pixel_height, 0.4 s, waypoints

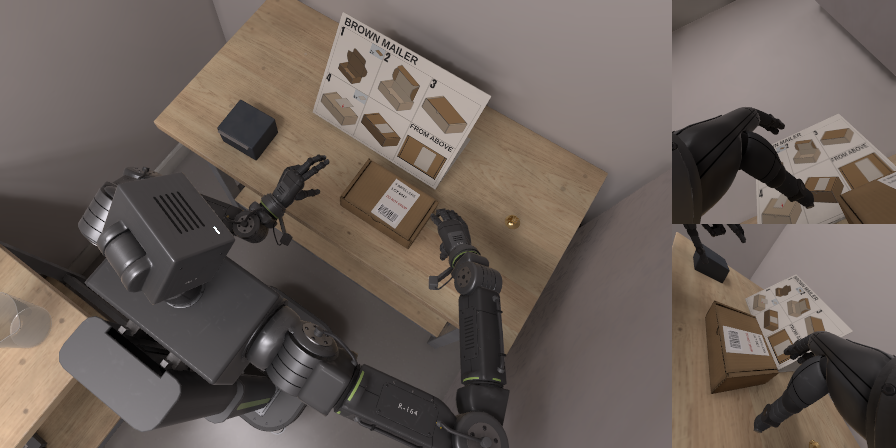R 230 1048 326, -5 96 27, -17 -28 95, 81, tips 13 -11 103, 17 87 105, 3 89 105, -11 91 102, -24 88 86. L -47 1021 465, 76 41 51, -20 89 -41, 81, tips 13 11 103, 20 -89 104, 6 -90 105, -9 -34 55, -18 -33 50. Base. Camera 1200, -1 95 32, 100 1 0

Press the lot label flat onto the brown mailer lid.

done
